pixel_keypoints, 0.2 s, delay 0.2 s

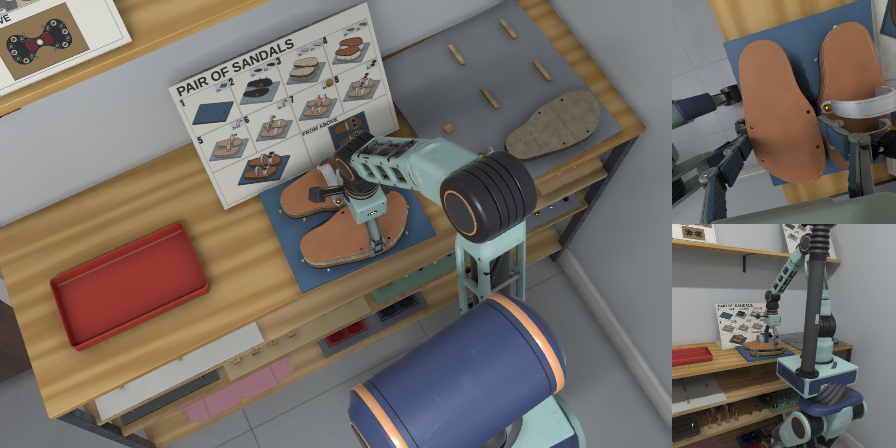R 53 1 1480, 5 40 92, -40 -83 38, 109. Base. Camera 1428, -5 -39 -92

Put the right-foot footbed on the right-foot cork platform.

R525460501539537502514462500 B500500500
